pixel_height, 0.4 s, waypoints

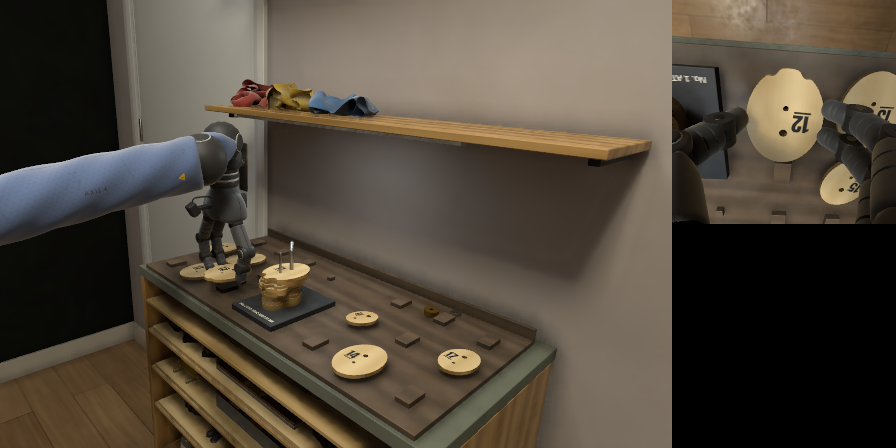R -213 377 939, 1 100 3, -71 -1 70, 71, tips 0 -47 177, 15 46 178, -15 46 178. Base. Camera 441, 1 28 96, 100 -4 0

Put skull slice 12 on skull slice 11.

R247224162499499500485t500515498i500488498m500488498 B500500500
